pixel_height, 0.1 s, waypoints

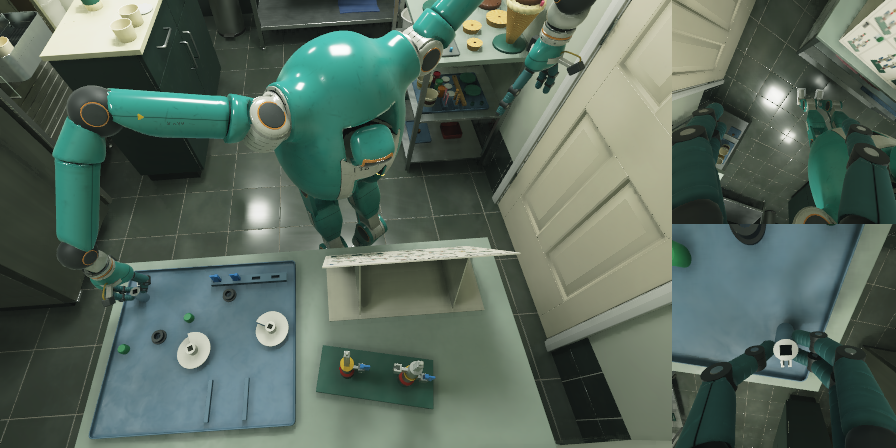R -567 881 326, 0 100 0, -95 0 -30, 16, tips 0 -17 145, 12 17 146, -12 15 146. L 435 579 695, 0 100 0, -83 0 -55, 126, tips 0 75 145, 12 -74 147, -12 -74 147. Base. Camera 939, -3 86 51, 100 3 0

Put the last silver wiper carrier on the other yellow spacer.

R131287082500500500485t500515494i500487496m500488496 L522096360 B500500500
